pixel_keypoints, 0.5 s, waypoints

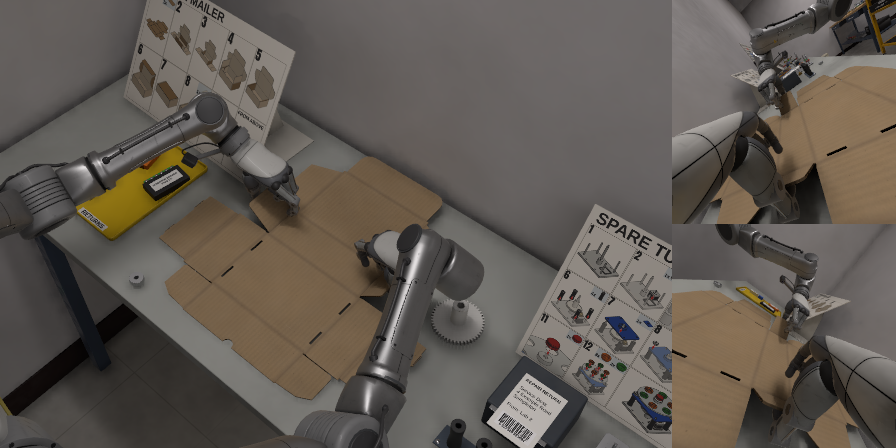R 72 96 1439, -16 46 87, -61 -74 28, 28, tips 15 19 122, 17 81 123, 7 47 80, -11 43 71. L -112 -25 1544, 23 72 65, -83 -21 53, 28, tips 15 -20 122, 17 -81 123, 7 -46 80, -11 -43 71. Base. Camera 1202, 0 -65 -76

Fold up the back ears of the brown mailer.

R530516515515558520502530514t501502499i500499500m500500500r500500500 L441430486461502478476503476t500499500i500501500m500500500r500500500 B500500500
